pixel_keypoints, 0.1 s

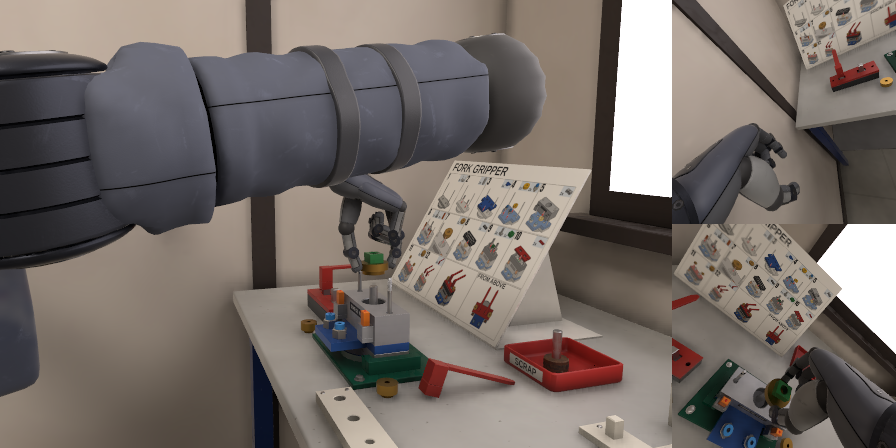R 54 51 790, 3 99 15, 95 -7 29, 22, tips 15 21 124, 14 71 125, 6 45 63, -10 42 56, -22 41 51. L -352 -9 1007, 1 99 15, -68 11 -73, 24, tips 15 -20 124, 15 -74 126, 6 -43 74, -10 -40 66, -22 -39 59. Base. Camera 308, 0 -99 -15

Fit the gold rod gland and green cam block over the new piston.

R534439507528567510546564505t502521495i503480494m500499500r500500500l501500500 L300390499t500500500i500500500m500500500r500500500l500500500 B500500500
